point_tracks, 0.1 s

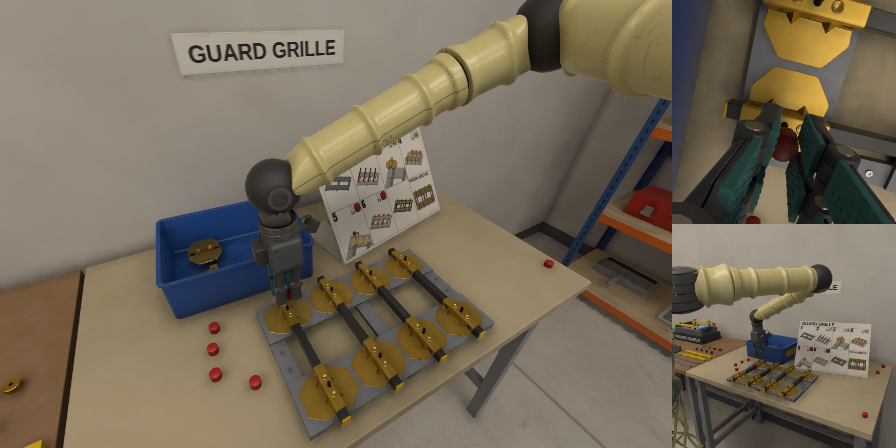R -99 130 608, -1 81 58, 45 52 -72, 16. Base. Camera 555, 1 -81 -58
0: (279.8, 241.6, 0.538)
1: (282.2, 282.6, 0.621)
2: (288.4, 295.0, 0.595)
base: (0.000, 0.000, 0.000)

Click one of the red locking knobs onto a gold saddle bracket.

0: (279.8, 245.1, 0.542)
1: (283.5, 287.9, 0.619)
2: (286.9, 294.9, 0.604)
